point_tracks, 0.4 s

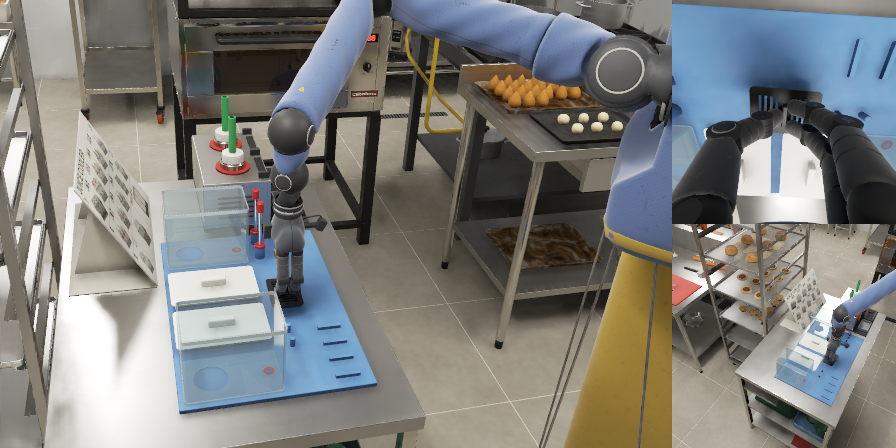R -111 128 1594, -7 85 52, 25 52 -82, 3, tips 0 -12 176, 15 14 178, -15 13 178. Base. Camera 1000, 6 -86 -51
0: (286.0, 235.1, 1.532)
1: (282.8, 278.6, 1.604)
2: (284.9, 284.7, 1.585)
3: (0.000, -0.012, 0.176)
4: (0.015, 0.014, 0.178)
5: (-0.015, 0.013, 0.178)
base: (0.000, 0.000, 0.000)

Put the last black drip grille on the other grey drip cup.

0: (288.0, 201.7, 1.589)
1: (285.1, 245.5, 1.659)
2: (286.8, 250.3, 1.643)
3: (0.000, -0.001, 0.171)
4: (0.015, 0.006, 0.175)
5: (-0.015, 0.003, 0.174)
